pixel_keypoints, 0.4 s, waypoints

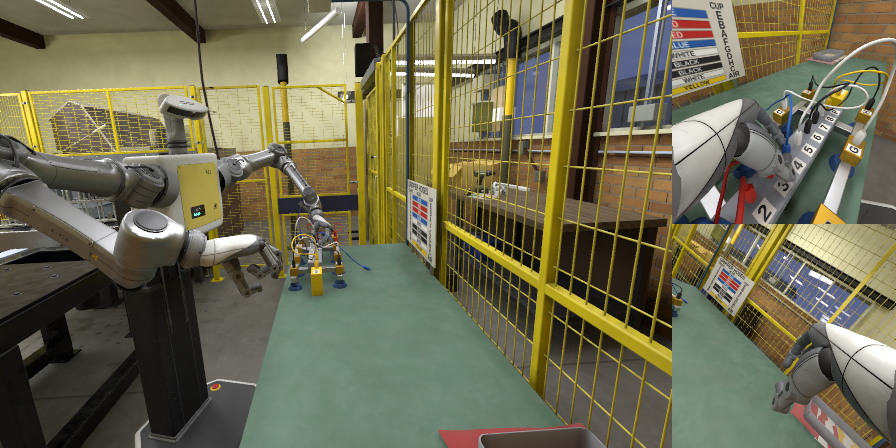R -134 117 669, 47 79 40, 76 -59 27, 12, tips 16 31 122, 18 71 123, 7 47 80, -11 44 71. L -82 92 1513, -26 92 -30, -84 -6 54, 1, tips 17 -37 122, 19 -61 123, 7 -48 68, -11 -46 60. Base. Camera 1369, -4 -97 -22

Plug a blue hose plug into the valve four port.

R396517500424596499439578501t500500500i500500500m500500500r500500500 L488496501480532499482533503t502478491i504521488m500499500r500500500 B500500500
